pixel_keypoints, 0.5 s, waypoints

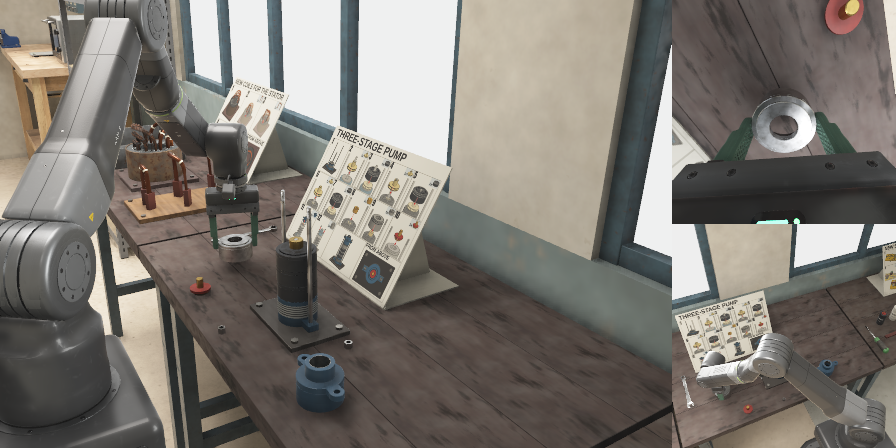R -222 38 1380, 0 93 36, -98 7 -17, 73. Base. Camera 606, 0 -93 -37

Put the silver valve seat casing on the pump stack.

R397381459420462460380466461 B500501500
